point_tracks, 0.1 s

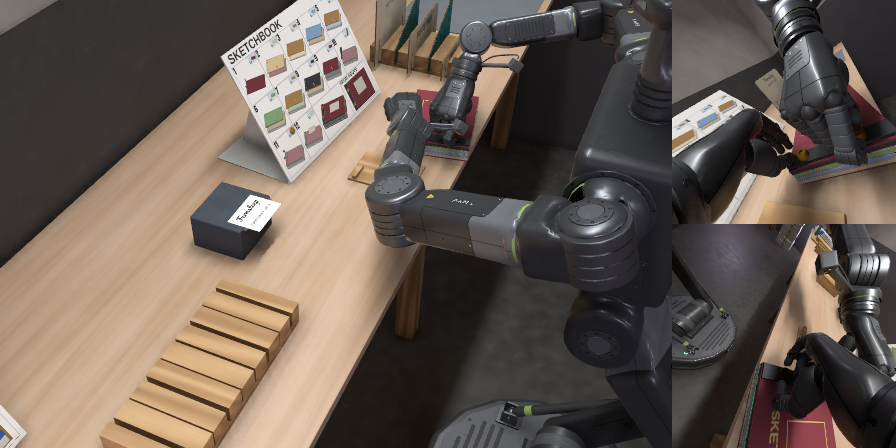R 259 -182 1686, 1 75 66, -50 57 -65, 13, tips 17 27 107, 18 66 107, 6 44 70, -10 41 61, -22 40 55. L 160 -217 1693, 1 32 95, -1 95 -32, 3, tips 15 -38 124, 21 -56 126, 4 -56 125, -12 -57 122, -27 -59 109. Base. Camera 1016, 0 -75 -66
0: (458.0, 93.1, 1.607)
1: (455.6, 136.6, 1.696)
2: (449.5, 144.1, 1.675)
3: (0.017, 0.027, 0.107)
4: (0.018, 0.066, 0.107)
5: (0.006, 0.044, 0.070)
6: (-0.010, 0.041, 0.061)
7: (-0.022, 0.040, 0.055)
10: (412.4, 98.9, 1.579)
11: (407.7, 129.4, 1.689)
12: (407.4, 119.7, 1.697)
13: (0.015, -0.038, 0.124)
14: (0.021, -0.056, 0.126)
15: (0.004, -0.056, 0.125)
16: (-0.012, -0.057, 0.122)
17: (-0.027, -0.059, 0.109)
base: (0.000, 0.000, 0.000)

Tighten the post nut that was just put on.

0: (457.7, 92.9, 1.605)
1: (453.3, 136.0, 1.696)
2: (451.2, 144.2, 1.672)
3: (0.017, 0.028, 0.106)
5: (0.006, 0.044, 0.074)
6: (-0.010, 0.040, 0.066)
7: (-0.021, 0.039, 0.060)
10: (412.2, 100.2, 1.582)
11: (407.5, 131.9, 1.691)
12: (407.2, 119.8, 1.700)
13: (0.015, -0.032, 0.125)
14: (0.021, -0.057, 0.126)
